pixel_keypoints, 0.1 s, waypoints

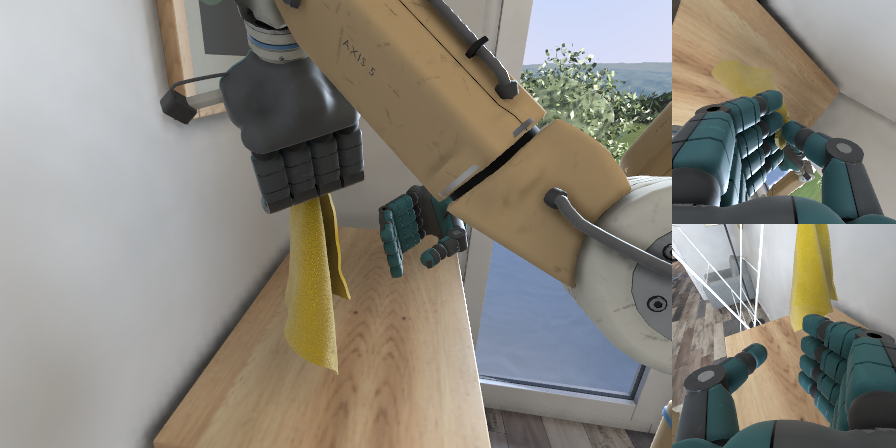R 135 50 697, -52 59 -62, -81 -10 58, 43, tips 0 -36 180, 43 33 184, 14 33 184, -14 33 184, -43 33 184. L -46 -56 488, -1 56 83, -42 -75 51, 0, tips 0 11 177, 43 -12 183, 14 -12 183, -14 -12 183, -43 -12 183. Camera 1423, 0 -93 -38

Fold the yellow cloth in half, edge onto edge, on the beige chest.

R599483499592544498557537503t500500500i500499500m500499500r500499500l500499500 L454313500459423501465440501t500499500i500501500m500501499r500501499l500501499
